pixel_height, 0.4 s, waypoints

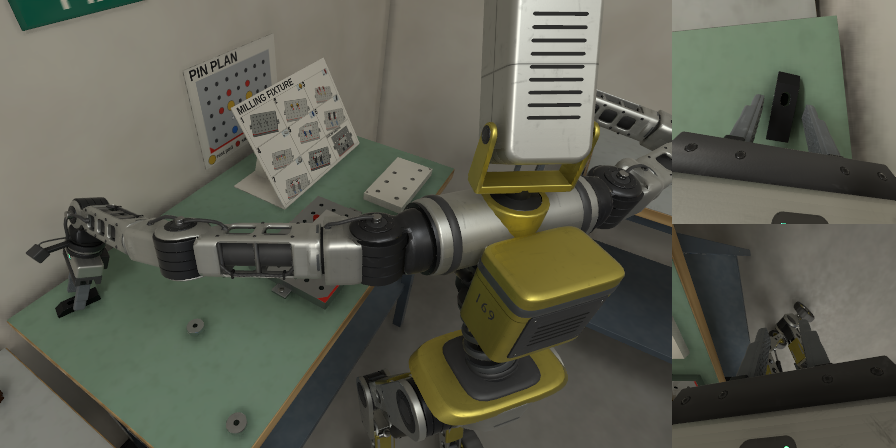R 498 582 846, 0 100 0, 95 0 -32, 36. L -541 712 537, -36 89 -27, -60 0 80, 48. Base. Camera 740, 2 67 74, 100 -2 0

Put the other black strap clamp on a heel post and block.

R526171158 L077297019500500500500
